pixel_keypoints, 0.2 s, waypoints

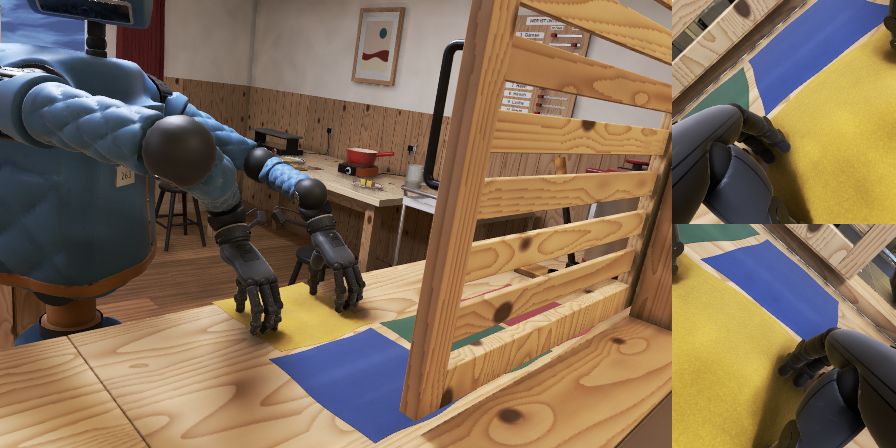R -150 167 962, -11 96 25, 68 26 -69, 74, tips 16 1 124, 28 92 125, 6 92 124, -17 93 121. L -17 151 1087, -11 96 25, -68 -25 69, 74, tips 16 -1 123, 28 -91 125, 6 -92 125, -17 -92 121. Camera 439, 12 -96 -25

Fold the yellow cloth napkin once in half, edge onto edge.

R423544501403621503433651499t501500500i500501500m500500500r500500500 L497528502477598500505620504t501500500i500499500m500500500r500500500
